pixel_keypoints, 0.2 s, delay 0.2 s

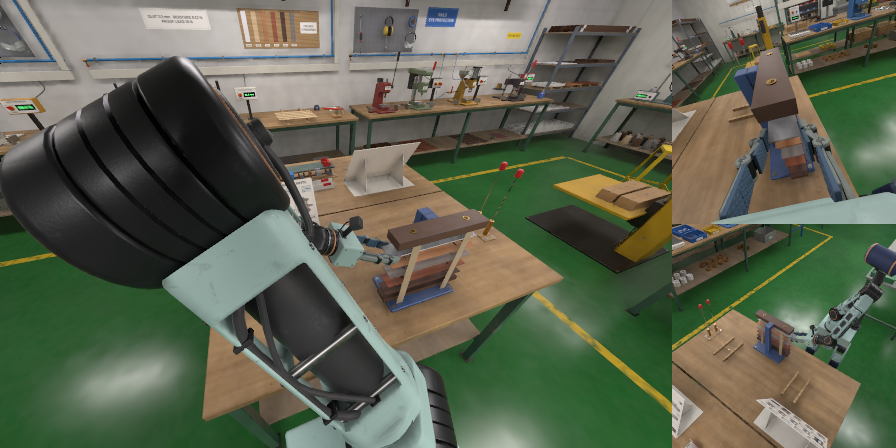R 140 77 623, 83 18 53, 34 59 -73, 49. Base. Head -20 39. Camera 718, 0 -78 -63

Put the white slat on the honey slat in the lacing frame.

R521530512549528506559550516 B500500500
